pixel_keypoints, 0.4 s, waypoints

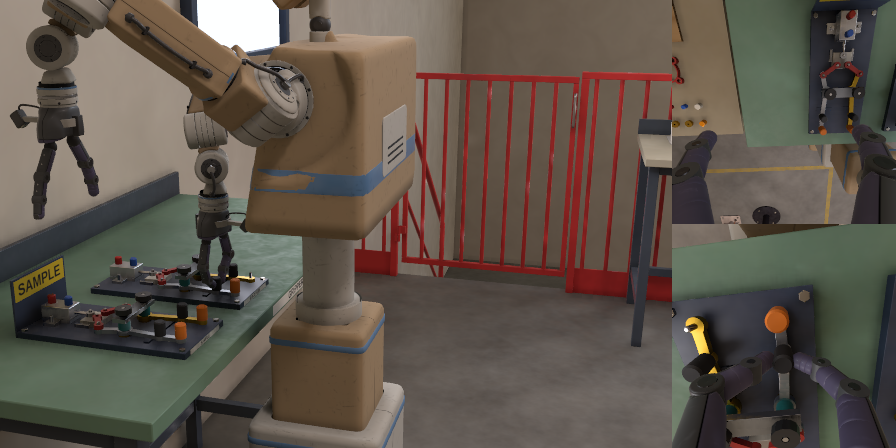R -242 112 1686, 0 96 27, -43 24 -87, 15, tips 0 -17 145, 0 15 146. L -425 -40 1319, 0 96 27, 28 -26 92, 126, tips 0 75 146, 0 -74 147. Base. Camera 1472, 0 -96 -27

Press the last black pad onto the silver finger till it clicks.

R378492499388570505373584492t500488501i500514500 L225348500258445500205478500 B500500500
